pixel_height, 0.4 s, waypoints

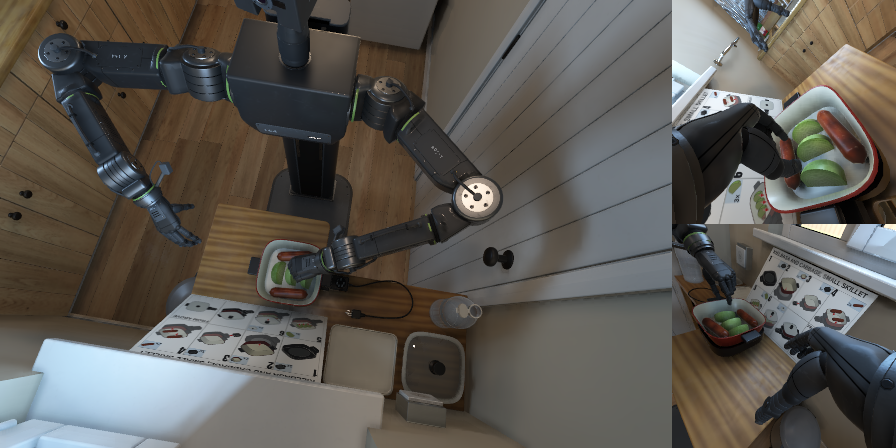R -326 812 249, 40 91 11, 27 0 -96, 81, tips 13 -10 103, 18 89 104, 3 89 105, -10 90 102, -24 88 86. L -43 875 140, -10 99 -11, 99 11 6, 19, tips 13 -17 105, 13 -61 106, 6 -36 61, -8 -34 54, -18 -33 48. Base. Camera 1007, 6 95 30, 100 -6 0

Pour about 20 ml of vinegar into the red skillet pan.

R193223195500500500500t500500500m500500500l501499500 L329271133515465511501t500500500i500500500m500500501r500500502l501500503 B500500500
